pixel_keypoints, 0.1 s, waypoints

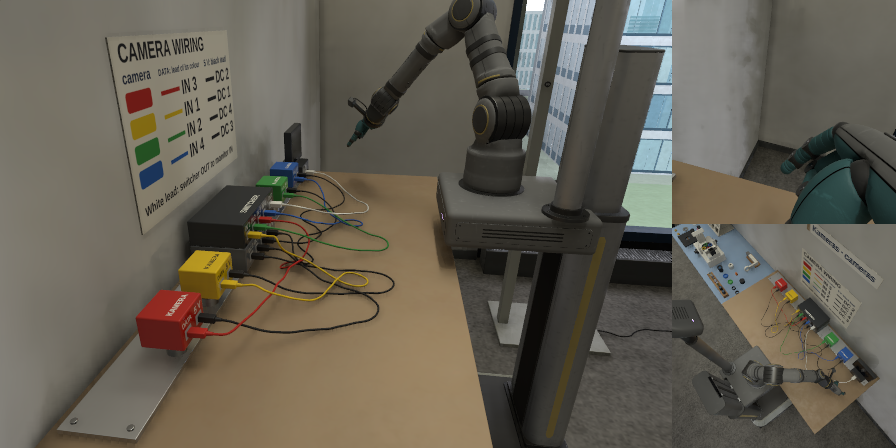R 54 -264 1459, -55 68 49, 30 -39 87, 40, tips 13 3 104, 13 75 106, 5 36 62. Base. Camera 495, 1 -91 -41

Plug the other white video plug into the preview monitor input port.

done
